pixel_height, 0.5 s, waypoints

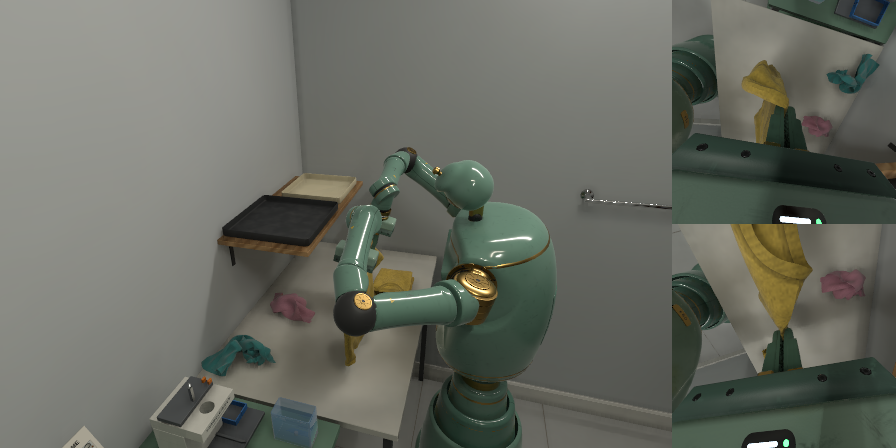R 92 663 1193, -19 98 7, -92 -20 33, 3. L 18 663 985, -19 98 6, -92 -19 33, 3. Base. Camera 1010, -1 43 90, 100 3 0

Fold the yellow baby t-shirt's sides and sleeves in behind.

R368243359501492501501 L351281359500493498497 B500500500
